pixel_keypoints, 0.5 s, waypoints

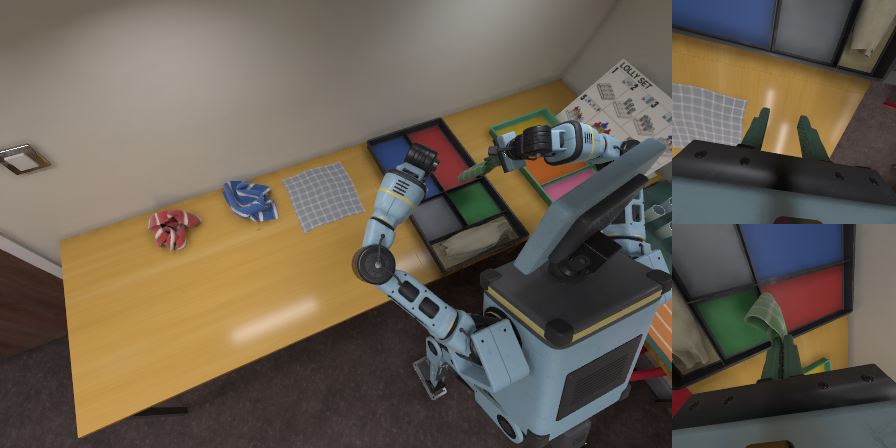R 511 -211 1154, -20 8 98, -34 -94 1, 3. L 215 -77 1102, -4 47 88, 39 82 -42, 40. Base. Camera 1943, 4 -46 -89

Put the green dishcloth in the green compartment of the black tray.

R667443588643447579642442577 L575430500571474500562452500 B500500500
